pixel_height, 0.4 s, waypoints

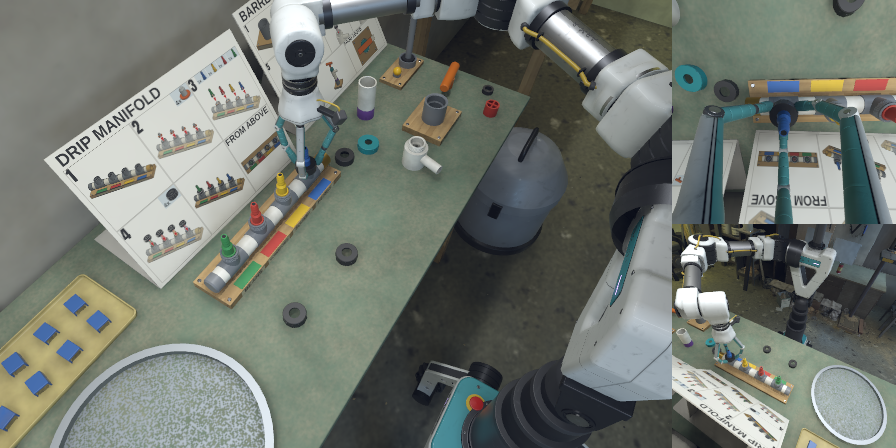R -57 751 670, 0 100 0, -89 0 -45, 36, tips 0 -25 199, 20 12 199, -22 12 200. Base. Camera 827, 1 82 57, 100 -1 0

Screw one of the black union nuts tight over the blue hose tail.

R305164077500496500499t500499500i500501500m500500500 B500500500
